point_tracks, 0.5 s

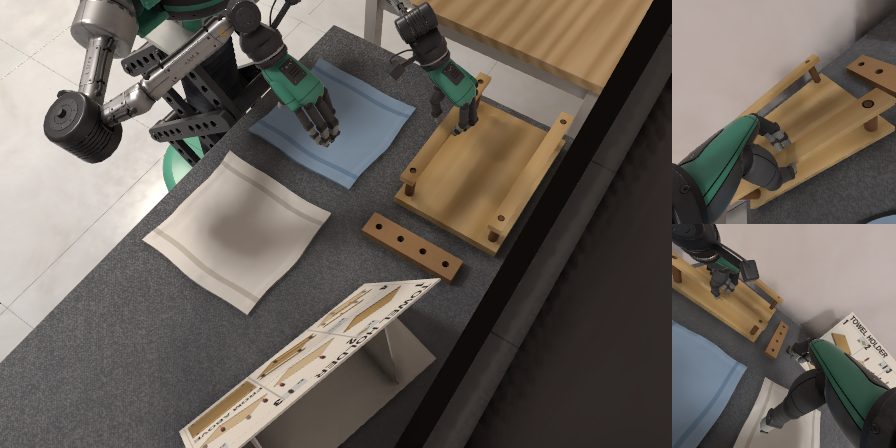R -52 -193 1122, 0 51 86, 82 49 -29, 96, tips 15 -12 123, 21 106 124, 4 106 125, -13 107 122, -28 104 102. L 229 -205 1257, 2 53 85, -82 -47 32, 24, tips 16 -28 124, 23 -66 125, 7 -67 125, -10 -43 56, -22 -42 51. Base. Camera 1077, 0 -51 -86
0: (303.5, 68.7, 1.018)
1: (281.2, 102.8, 1.139)
2: (332.7, 131.0, 1.105)
3: (0.015, -0.012, 0.123)
4: (0.021, 0.106, 0.124)
5: (0.004, 0.106, 0.125)
6: (-0.013, 0.107, 0.122)
7: (-0.028, 0.104, 0.102)
10: (455.9, 79.3, 1.155)
11: (438.1, 117.8, 1.264)
12: (457.0, 126.9, 1.250)
13: (0.016, -0.028, 0.124)
14: (0.023, -0.066, 0.125)
15: (0.007, -0.067, 0.125)
16: (-0.010, -0.043, 0.056)
17: (-0.022, -0.042, 0.051)
base: (0.000, 0.000, 0.000)

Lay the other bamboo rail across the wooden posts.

0: (303.4, 68.6, 1.018)
1: (281.2, 102.7, 1.139)
2: (332.7, 130.9, 1.104)
10: (455.8, 81.4, 1.159)
11: (441.3, 121.2, 1.265)
12: (453.7, 127.1, 1.256)
13: (0.016, -0.030, 0.123)
14: (0.023, -0.064, 0.125)
15: (0.007, -0.065, 0.124)
17: (-0.021, -0.042, 0.051)
